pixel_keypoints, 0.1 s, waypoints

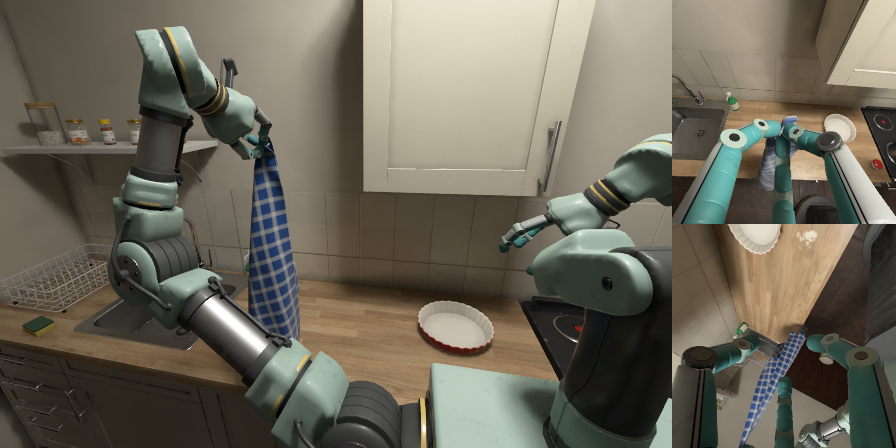R 368 57 605, -47 61 64, -46 45 -76, 60, tips 0 -39 147, 33 19 147, -33 20 147. L -158 -166 621, 23 18 96, 85 -51 -11, 4, tips 0 6 147, 11 -6 147, -9 -7 147. Camera 786, -3 -93 -37

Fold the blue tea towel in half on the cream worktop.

R748546571687571560689606556t500499500i500500500m499500500 L404298479444345478437351481t500486492i481510489m518512488
